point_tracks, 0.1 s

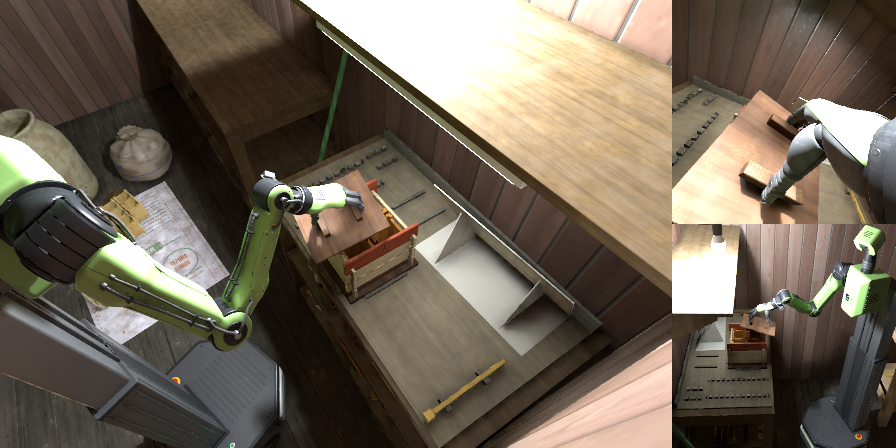R -1 -34 986, 22 42 88, 90 -44 -1, 96, tips 14 -13 123, 21 106 124, 4 105 126, -13 105 122. Base. Camera 1054, -8 -60 -80
0: (322.9, 185.9, 0.880)
1: (314.0, 219.7, 0.986)
2: (355.1, 199.5, 0.985)
3: (0.014, -0.013, 0.123)
4: (0.021, 0.106, 0.124)
5: (0.004, 0.105, 0.126)
6: (-0.013, 0.105, 0.122)
base: (0.000, 0.000, 0.000)

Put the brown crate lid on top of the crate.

0: (324.1, 185.1, 0.882)
1: (316.3, 218.4, 0.989)
2: (354.7, 199.6, 0.987)
3: (0.014, 0.021, 0.128)
4: (0.021, 0.089, 0.128)
5: (0.004, 0.096, 0.127)
6: (-0.013, 0.098, 0.123)
base: (0.001, 0.000, -0.002)
